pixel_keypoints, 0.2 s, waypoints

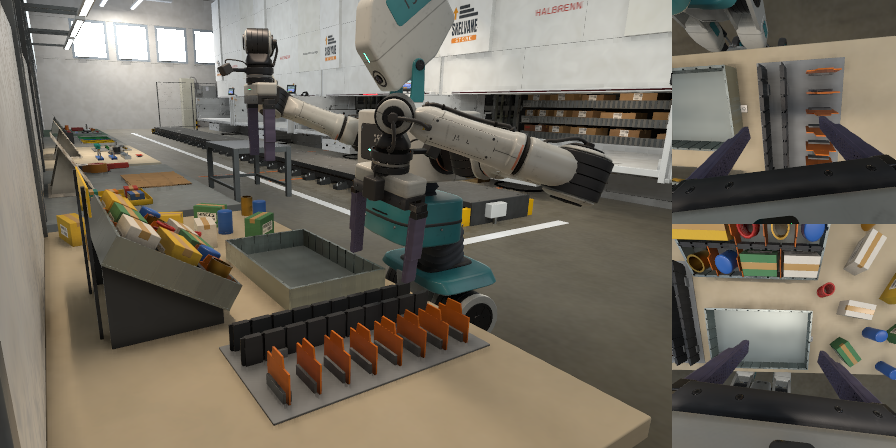R -185 -177 1163, -1 97 25, -41 -23 88, 128. L 82 63 843, -5 92 38, 61 33 -72, 128. Base. Camera 1259, 1 -97 -25

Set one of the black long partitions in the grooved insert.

R424319500434397500418389500 L540458520563575509513533517 B500500500
